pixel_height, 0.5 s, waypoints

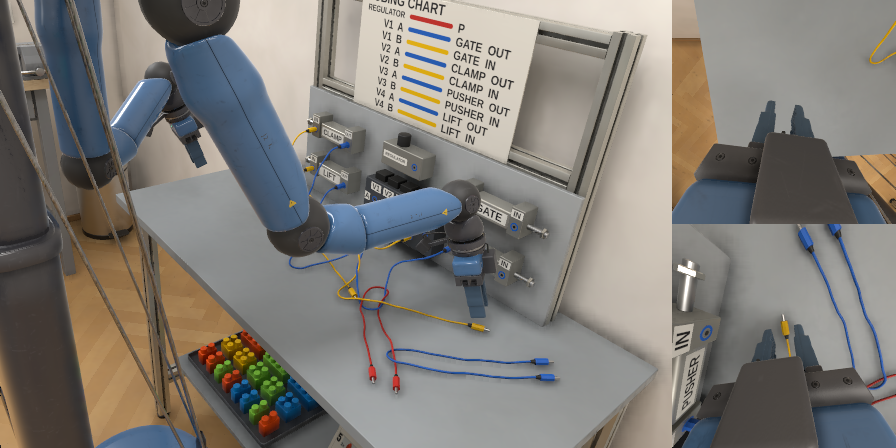R 327 645 899, 32 94 -11, -33 0 -94, 29. L -306 574 1355, 30 94 17, 48 0 -88, 25. Base. Camera 702, 4 48 88, 100 -8 0

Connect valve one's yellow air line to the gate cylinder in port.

R474322015 L197158128 B500500500
